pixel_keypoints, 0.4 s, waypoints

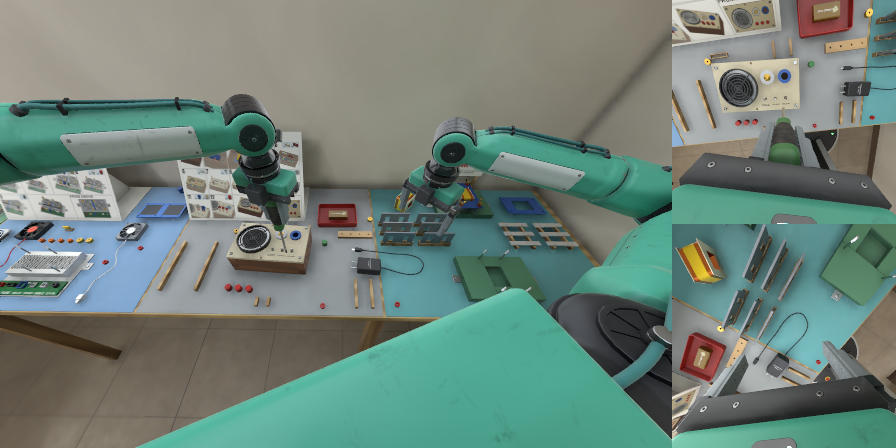R 222 -18 582, 0 66 75, 64 58 -50, 110. L -133 -20 506, 0 63 78, 95 24 -20, 29. Base. Head -20 49. Camera 611, 0 -66 -75

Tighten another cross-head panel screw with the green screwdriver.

R600433500 L444423495457484513449490478 B500500500 E500500
